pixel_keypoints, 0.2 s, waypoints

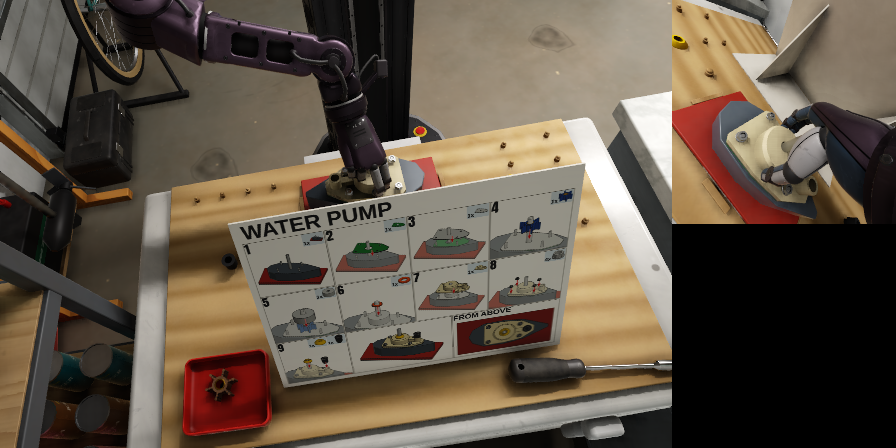R 59 -83 765, 9 47 88, 41 79 -46, 53, tips 13 5 104, 20 70 105, 6 70 105, -8 36 47, -18 35 43. Base. Camera 737, -11 -46 -88

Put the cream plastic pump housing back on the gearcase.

R532356500524404499542448502t500499500i500501500m500501500r500500499l500500500 B500500500
